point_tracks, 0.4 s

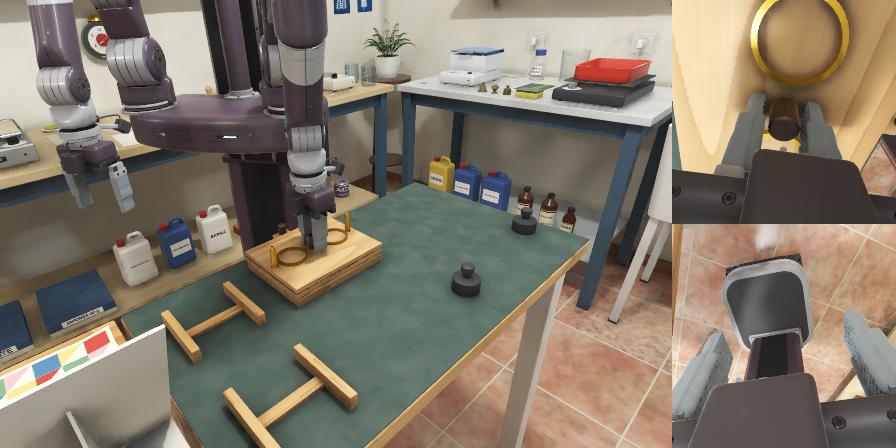R -460 -43 824, 5 88 48, -96 -9 27, 94. L -45 34 848, 5 88 47, -66 -33 68, 31. Base. Camera 490, -5 -88 -48
0: (83.7, 143.3, 0.766)
1: (127.8, 203.8, 0.808)
2: (82.0, 199.3, 0.839)
10: (308.4, 186.0, 0.791)
11: (305.4, 235.4, 0.866)
12: (321.0, 244.3, 0.831)
base: (0.000, 0.000, 0.000)

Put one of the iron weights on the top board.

10: (307.7, 183.0, 0.788)
11: (302.3, 231.5, 0.868)
12: (323.0, 243.3, 0.822)
